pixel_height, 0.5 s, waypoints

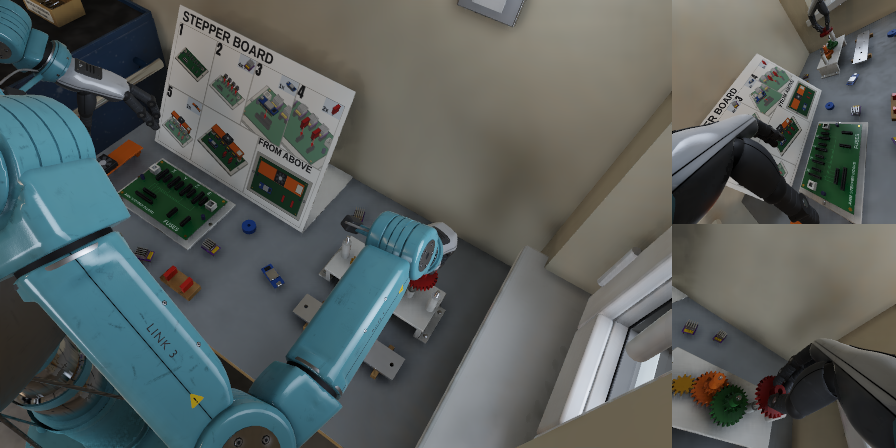R 188 647 381, 4 100 1, 76 -4 65, 11, tips 15 32 125, 22 58 125, 4 59 125. L -346 606 625, 0 100 0, -95 0 -31, 96, tips 15 12 123, 21 -106 124, 4 -106 125. Base. Camera 786, 6 81 58, 100 -7 0

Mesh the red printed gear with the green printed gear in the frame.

R417270130501500499489t501511497i499492497m500496498 L119127180
